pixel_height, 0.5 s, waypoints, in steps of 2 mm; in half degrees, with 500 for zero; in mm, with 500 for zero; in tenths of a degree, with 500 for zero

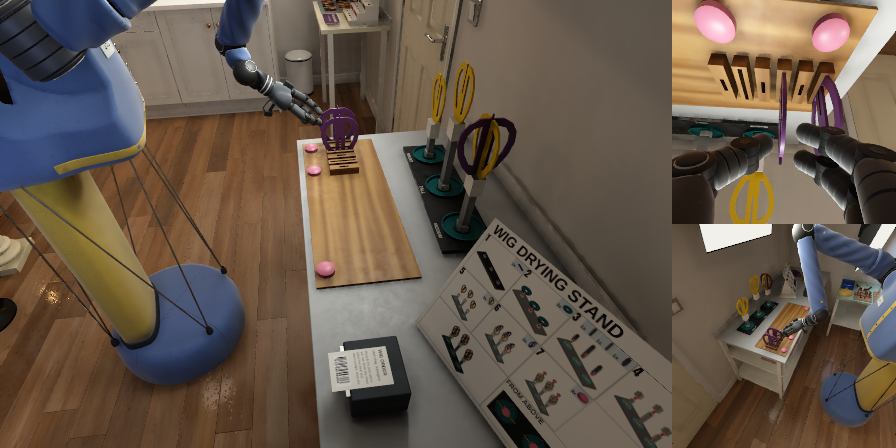R -82 588 1173, 75 64 14, -16 -3 99, 21, tips 0 -23 177, 15 21 178, -15 21 178. Base. Camera 1556, -2 68 74, 100 2 0

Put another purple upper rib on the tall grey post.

R315117483500500501501t500500500i500500500m500500500 B500500500
